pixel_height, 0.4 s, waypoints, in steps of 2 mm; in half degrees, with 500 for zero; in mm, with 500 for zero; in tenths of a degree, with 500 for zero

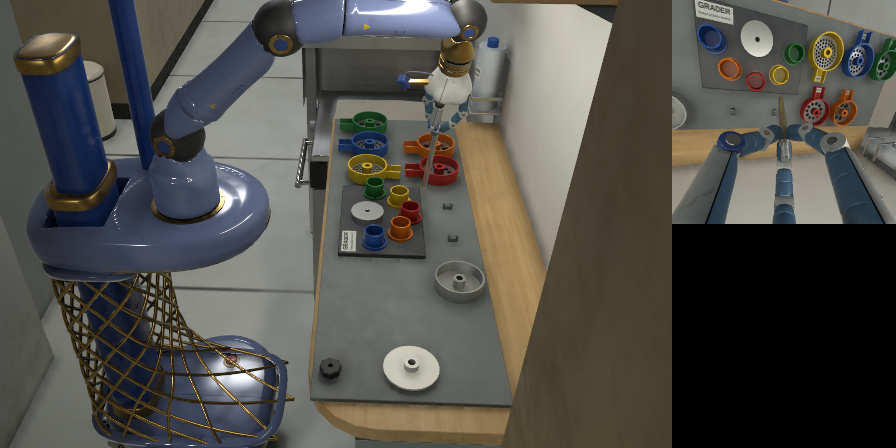R 212 642 1190, -7 96 25, 44 -20 88, 7, tips 0 -11 146, 10 6 146, -10 6 145. Base. Camera 1742, 0 60 80, 100 0 0

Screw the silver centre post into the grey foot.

R411124553491418493493t500510495i489494494m511491493 B500500500
